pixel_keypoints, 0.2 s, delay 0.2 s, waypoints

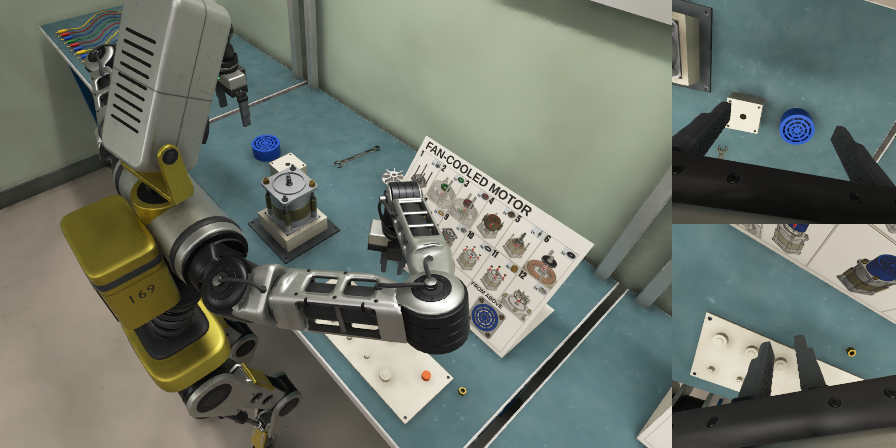R 123 94 948, 0 68 73, 98 15 -13, 24. L -271 -299 1152, 1 69 73, -64 -56 53, 110. Base. Camera 863, 0 -68 -73

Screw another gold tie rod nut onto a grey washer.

R594570476576625469595616487 L389268500386316500411347501 B500500500
